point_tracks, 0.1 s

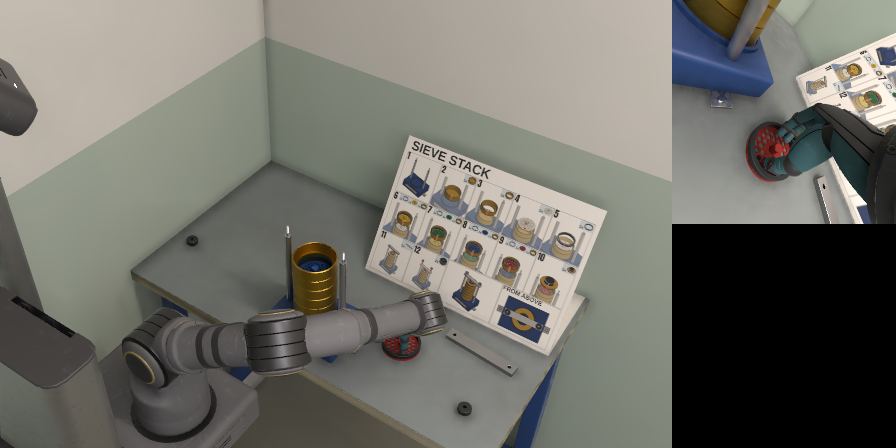R 126 223 1563, -1 75 66, -10 -65 75, 34, tips 13 16 105, 18 63 106, 4 63 106. Base. Camera 1207, 1 -76 -65
0: (404.3, 295.3, 1.485)
1: (402.4, 349.2, 1.543)
2: (397.9, 327.7, 1.584)
3: (0.013, 0.016, 0.105)
4: (0.018, 0.063, 0.106)
5: (0.004, 0.063, 0.106)
base: (0.000, 0.000, 0.000)

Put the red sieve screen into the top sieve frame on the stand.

0: (404.3, 295.6, 1.485)
1: (402.2, 348.7, 1.545)
2: (398.0, 328.8, 1.583)
3: (0.013, 0.019, 0.105)
4: (0.018, 0.059, 0.106)
5: (0.004, 0.060, 0.106)
